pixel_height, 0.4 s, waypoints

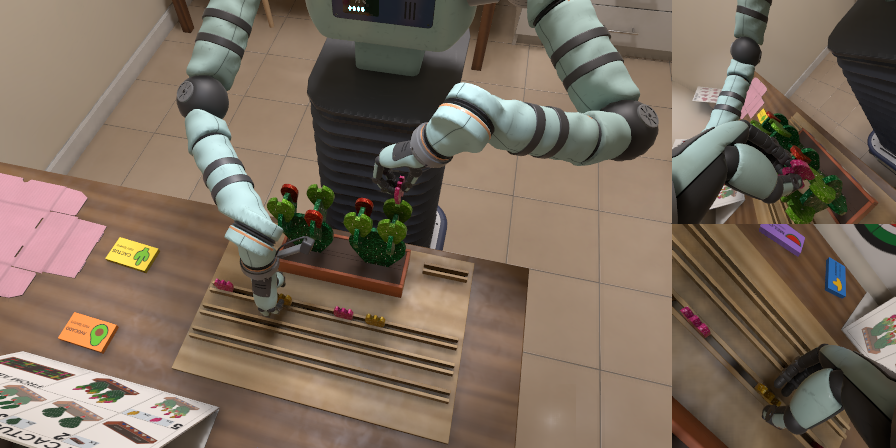R -156 864 431, 12 88 46, -23 48 -85, 21, tips 12 23 104, 18 56 105, 4 56 105. L 66 657 516, 7 100 -2, 95 -7 -29, 5, tips 13 -30 104, 18 -47 105, 3 -48 105. Base. Camera 934, -5 83 56, 100 6 0

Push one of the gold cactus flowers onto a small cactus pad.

R279293065500500500499t500500500 L398185275501497502496t500498500i500502499m500500500 B500500500
